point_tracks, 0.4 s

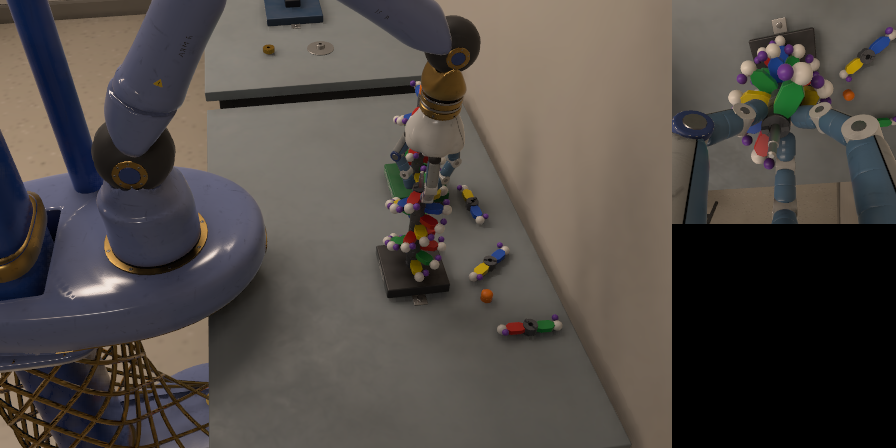R 140 -58 1066, -5 71 70, 84 41 -35, 22, tips 0 -24 147, 13 8 145, -14 10 145. Base. Camera 1675, 0 -72 -69
0: (435.4, 124.6, 0.982)
1: (412.0, 181.3, 1.073)
2: (435.4, 191.6, 1.059)
3: (0.000, -0.024, 0.147)
4: (0.013, 0.008, 0.145)
5: (-0.014, 0.010, 0.145)
base: (0.000, 0.000, 0.000)

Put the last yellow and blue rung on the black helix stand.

0: (435.4, 124.6, 0.982)
1: (406.3, 178.9, 1.077)
2: (441.2, 194.1, 1.055)
3: (0.000, -0.030, 0.147)
4: (0.024, 0.015, 0.146)
5: (-0.025, 0.014, 0.146)
